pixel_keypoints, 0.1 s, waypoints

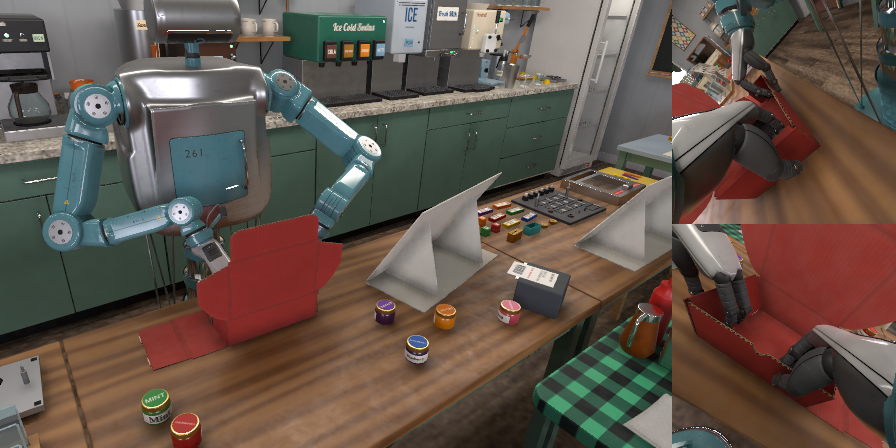R -260 159 1159, 13 76 63, 57 46 -68, 0, tips 14 39 123, 20 50 125, 4 51 124. L -114 142 1212, -4 90 44, 85 -20 49, 42, tips 15 -22 125, 21 -82 125, 4 -77 126. Base. Camera 706, 4 -90 -44

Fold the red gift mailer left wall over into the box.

R382544503394592503397599503t503528486i499482492m500497499 L457523503465579502447586505t500496500i501500500m500497500 B500500500
